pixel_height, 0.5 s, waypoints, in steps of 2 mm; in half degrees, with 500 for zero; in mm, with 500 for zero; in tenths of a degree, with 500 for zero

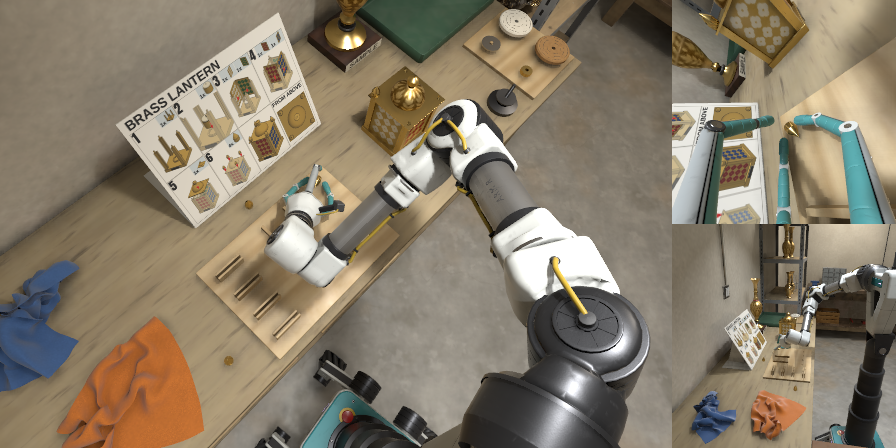R 40 985 511, 19 57 80, -14 82 -56, 35, tips 0 -24 199, 21 12 199, -20 12 199. Base. Camera 1808, 8 93 37, 100 -9 0

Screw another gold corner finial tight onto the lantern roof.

R315180404500500500501t500500500i501500500m499501500 B500500500
